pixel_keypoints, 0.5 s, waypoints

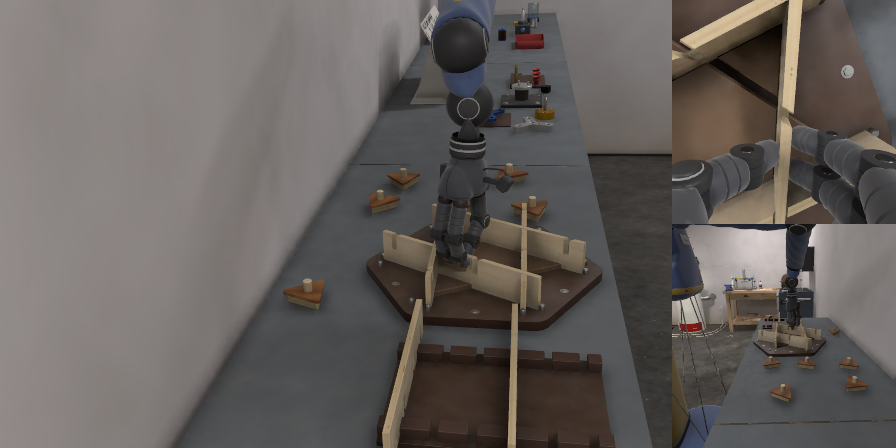R 222 49 1332, 1 93 36, -68 27 -68, 5, tips 0 -14 176, 15 13 178, -15 13 178. Camera 669, -7 -91 -40

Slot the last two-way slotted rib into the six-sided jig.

R627445500630536504617545496t500492500i500507500m500507500
